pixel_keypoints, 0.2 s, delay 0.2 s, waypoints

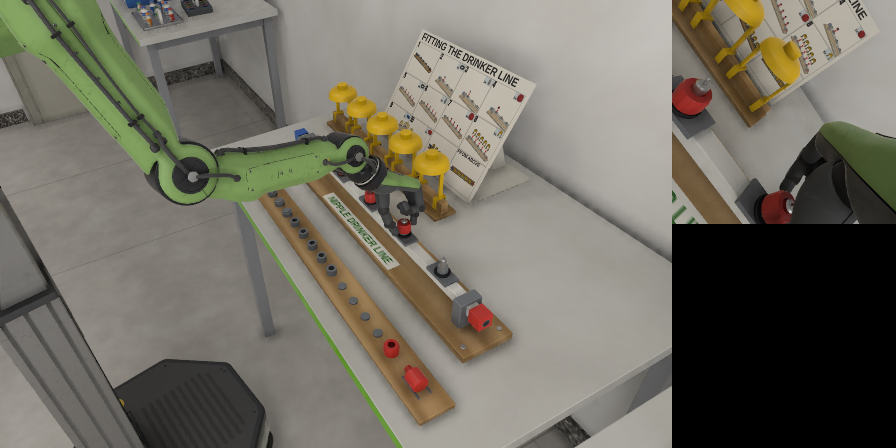R 135 0 1070, 24 88 41, 79 -42 44, 19, tips 15 23 125, 15 71 125, 6 43 74, -10 40 66. Base. Camera 786, -7 -77 -63

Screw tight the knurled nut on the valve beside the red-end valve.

R537423513560508495570490505t500501500i500499500m500500500r500500500 B500500500
